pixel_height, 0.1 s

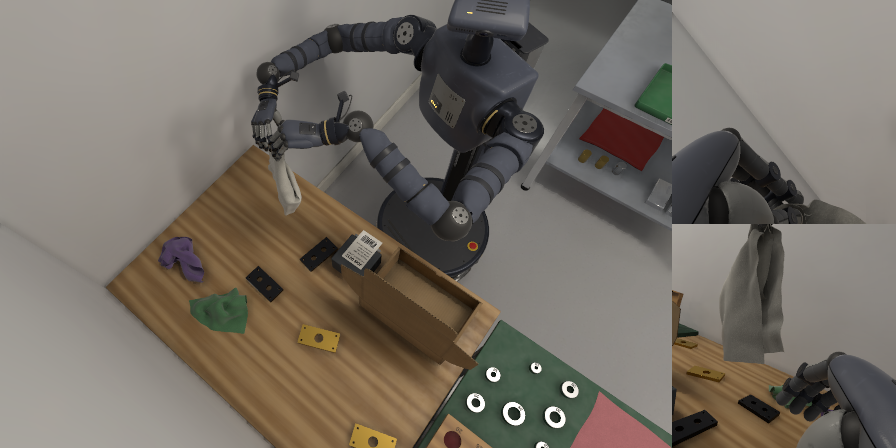R -237 1143 856, 27 76 -59, -36 -49 -80, 50, tips 15 14 125, 21 79 125, 4 80 125, -12 80 121, -27 82 109. L -195 928 683, -64 77 -2, 77 64 2, 0, tips 14 -38 125, 23 -52 126, 3 -51 126, -13 -47 122, -28 -49 110. Base. Camera 1386, -4 89 44, 100 5 0

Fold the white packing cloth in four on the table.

R275144243502503488499t500500500i500500500m500500500r500500500l500500500 L276146458500500500501t504468485i497518492m502510495r500500500l500499500
